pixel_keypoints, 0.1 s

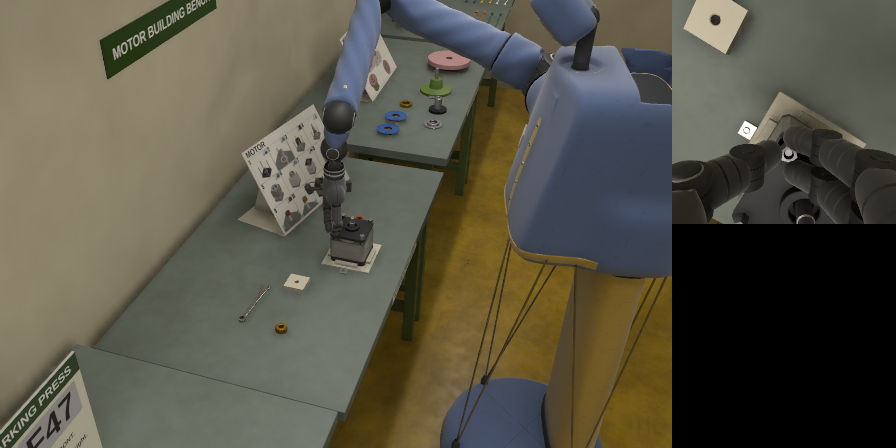R -6 10 2099, 0 83 55, -16 -55 82, 1, tips 0 -13 177, 15 9 178, -15 11 178. Base. Camera 1319, 0 -83 -56

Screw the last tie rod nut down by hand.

R496452500496505502497502499t500505498i500497499m500497499 B500500500
